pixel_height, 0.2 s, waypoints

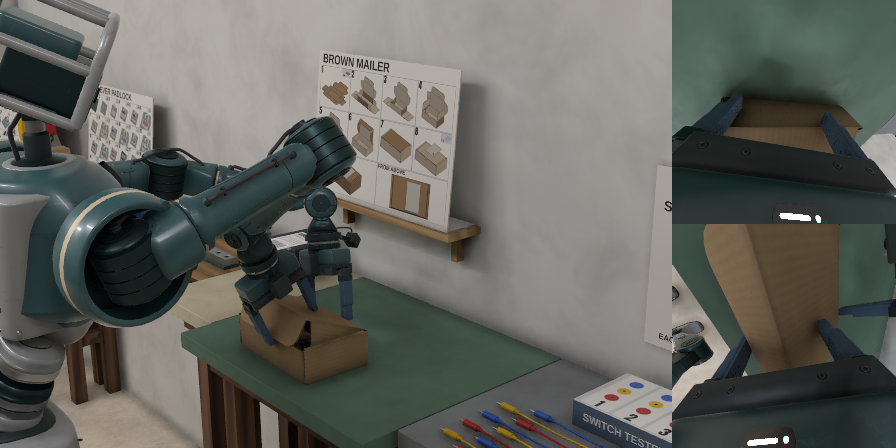R -98 684 1614, 33 92 23, 75 -40 53, 92. L -31 715 1724, 5 96 -28, 57 -26 -78, 110. Base. Camera 768, -1 30 95, 100 2 0

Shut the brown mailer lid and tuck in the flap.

R293314093498500503494 L326313052499502501500 B500500500
